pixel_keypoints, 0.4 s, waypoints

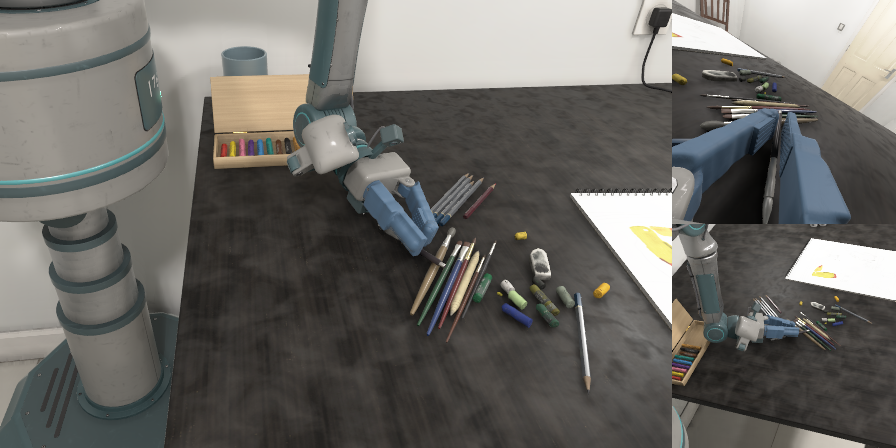R 106 21 697, 50 69 -53, -83 19 -53, 9. Camera 1190, 3 -82 -57

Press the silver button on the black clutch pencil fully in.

R531434499589520504568529499
